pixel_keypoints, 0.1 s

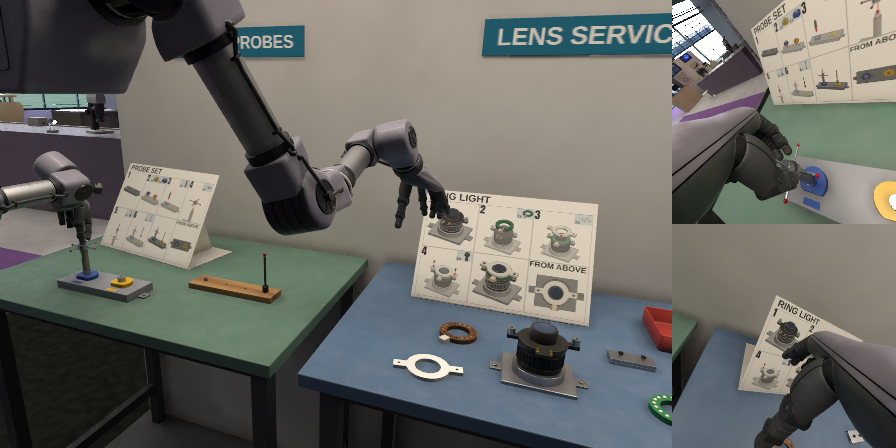R 183 -15 1072, -2 94 35, 71 -23 66, 96, tips 15 -12 123, 26 105 124, 5 106 125, -16 106 122, -40 102 103. L -669 36 1213, -1 96 27, 33 26 -91, 23, tips 15 -28 124, 22 -66 126, 5 -66 126, -11 -40 66, -27 -37 59. Base. Camera 1399, 2 -96 -28

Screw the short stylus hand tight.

R581414500t500500500 L243453501251520507246516495t500498500i500505500m500504500r500500500l500500500 B500500500
